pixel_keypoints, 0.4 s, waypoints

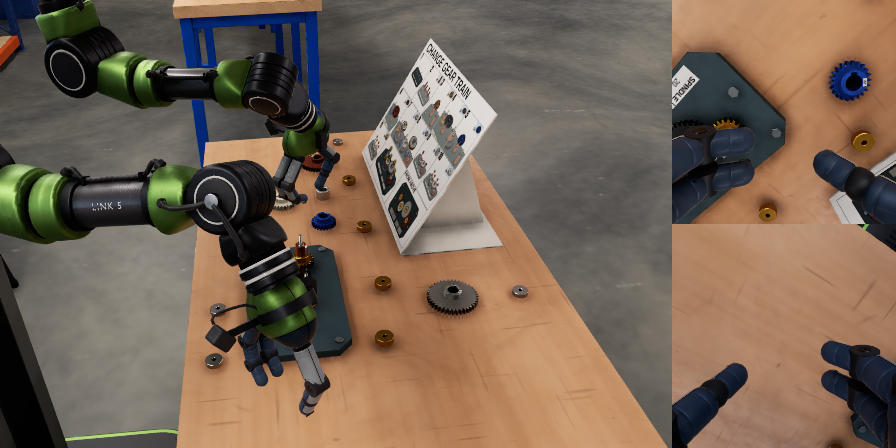R -57 187 770, 2 84 54, -67 -39 63, 52, tips 0 -35 145, 12 34 147, -12 34 147. L -48 -51 1178, 2 85 53, 66 -41 63, 36, tips 0 27 130, 12 -26 131, -12 -26 130. Base. Camera 698, -2 -85 -53

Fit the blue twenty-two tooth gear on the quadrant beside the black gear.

R444619500471768498431714502t500500500i500500500m500500500 L481349550489428550477449545t500500500i500500500m500500500 B500500500
